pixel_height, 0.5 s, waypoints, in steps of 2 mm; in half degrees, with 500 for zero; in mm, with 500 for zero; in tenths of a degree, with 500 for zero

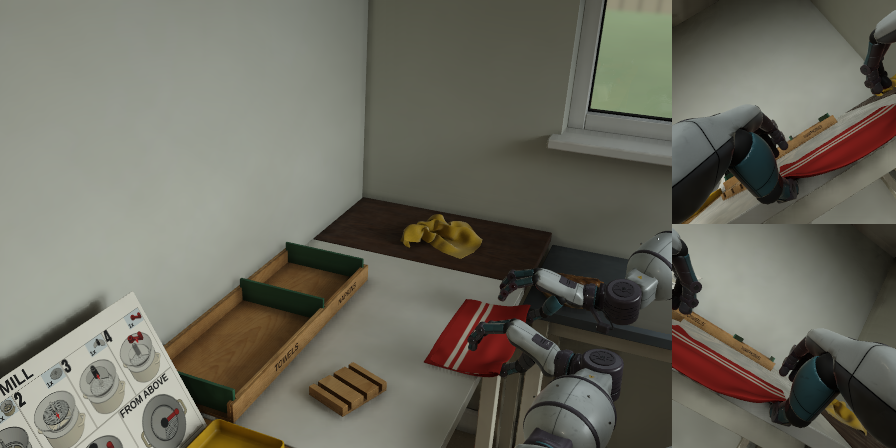R 447 925 1609, -70 64 30, -59 -76 26, 48, tips 22 20 153, 30 89 155, 6 90 155. L 343 925 1390, -64 64 42, 54 77 -35, 52, tips 22 -19 153, 30 -94 155, 6 -90 155. Base. Camera 1803, 1 41 91, 100 -1 0

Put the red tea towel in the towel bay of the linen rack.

R513306436501500499482t500509500i500490500m500490500 L487356436499500499480t500491500i500512500m500511500 B500500500
